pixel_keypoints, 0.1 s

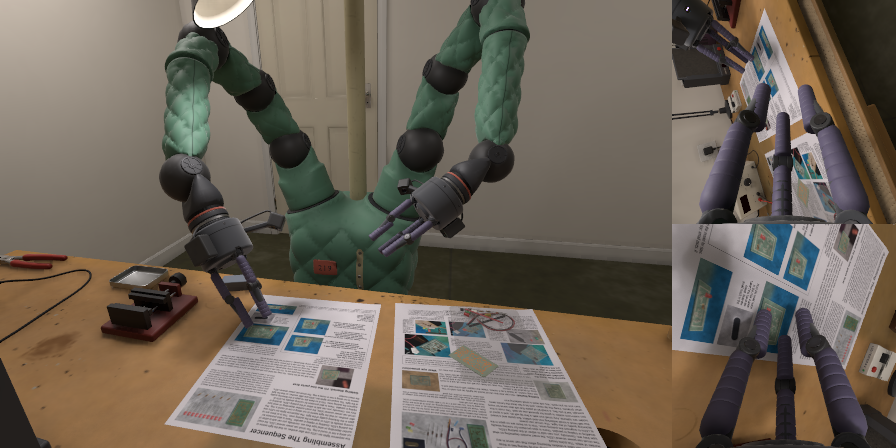R -118 134 574, 50 85 -13, 54 -43 -72, 26. L 84 36 671, -79 61 -3, 24 35 91, 30. Camera 1120, -4 -93 -36

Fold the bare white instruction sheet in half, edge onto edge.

R386533502416640501428628501 L580493587532553553528532566
